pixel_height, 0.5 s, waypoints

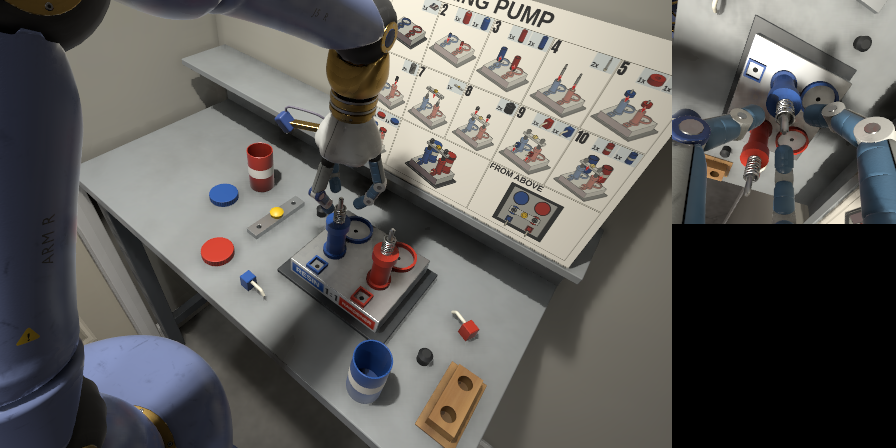R 42 410 444, 0 100 0, 68 0 73, 39, tips 0 -27 146, 24 14 147, -24 14 146. Base. Camera 589, 6 73 68, 100 -8 0

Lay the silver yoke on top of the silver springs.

R334173215500485500501t500500500i500500500m500500500
